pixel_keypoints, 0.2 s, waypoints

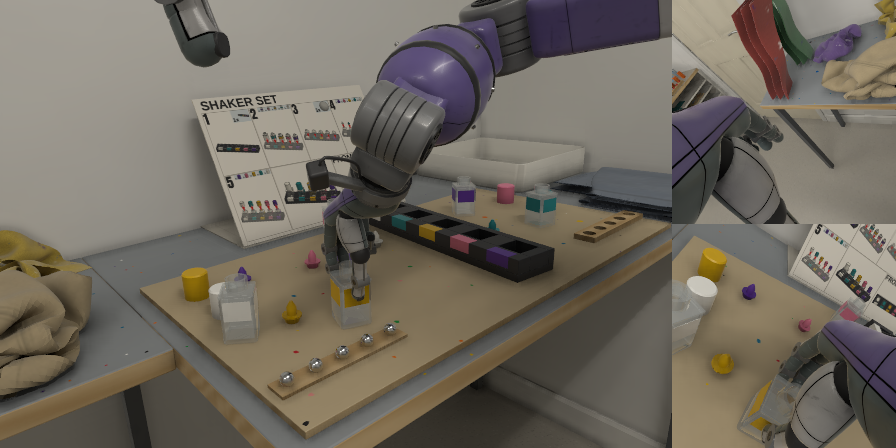R 17 70 628, 5 95 30, -35 -26 90, 35, tips 15 22 124, 24 73 125, 6 73 125, -10 40 64. L -107 -67 189, 5 95 29, 99 -1 -12, 96, tips 15 12 123, 21 -106 124, 4 -106 125, -13 -107 122. Base. Camera 318, -5 -95 -30

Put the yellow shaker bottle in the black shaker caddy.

R512420504523572515511555493t501516497i499490498m500491498r500500498 L134038500 B500500500
